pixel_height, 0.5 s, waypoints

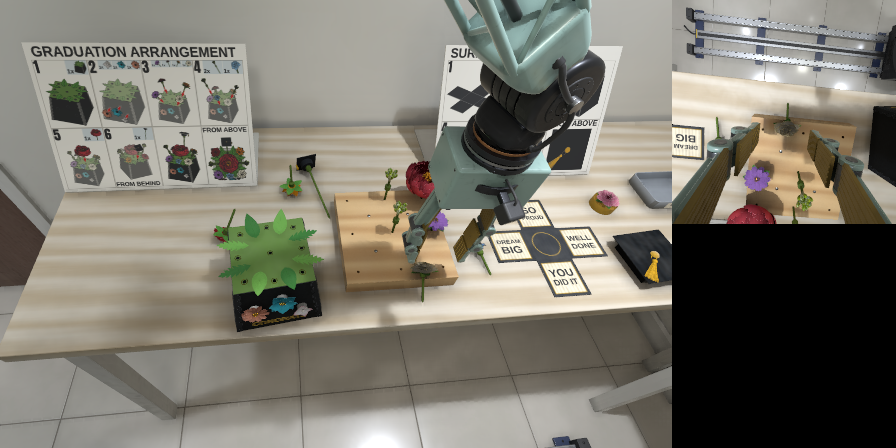R 212 544 367, -2 100 3, -100 -2 -7, 77. Base. Camera 671, 5 80 60, 100 -6 0

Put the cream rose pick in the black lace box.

R426265069505496496500 B500500500
